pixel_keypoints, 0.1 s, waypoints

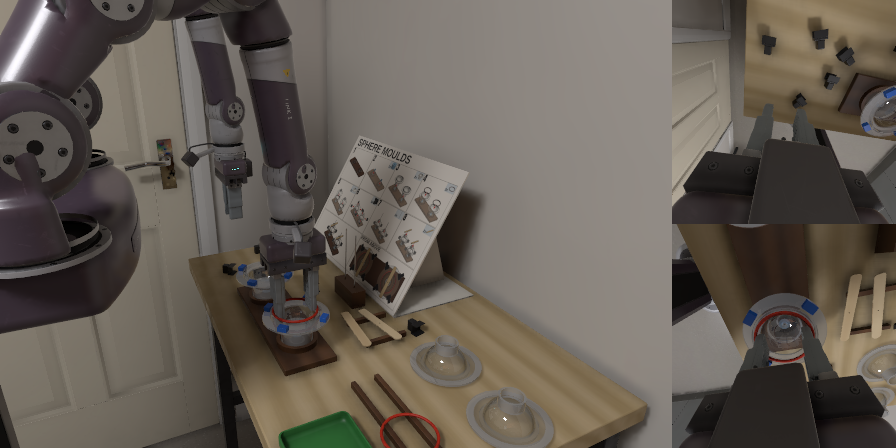R -67 133 783, 1 94 35, 91 -15 39, 44. L -232 -30 1076, 0 94 35, 44 31 -84, 28. Base. Camera 483, -1 -94 -35

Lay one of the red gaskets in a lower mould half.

R457523504439630501478616503 L393401499 B500500500
